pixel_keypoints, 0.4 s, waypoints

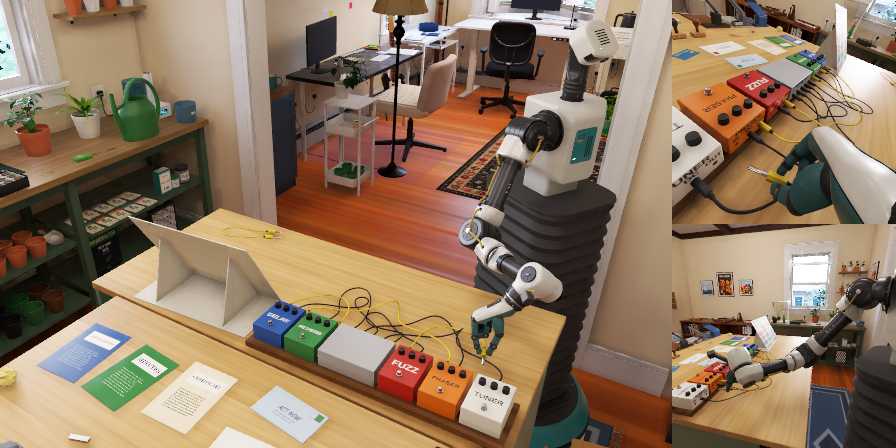R 378 321 1465, -8 99 13, -95 -11 28, 3, tips 16 34 124, 16 57 126, 7 45 65, -10 43 57, -22 41 52. Base. Camera 1051, 0 -88 -48

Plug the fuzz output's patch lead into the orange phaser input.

R648632490641699492636697493t501508498i501493498m500500500r500500500l501499501 B500500500
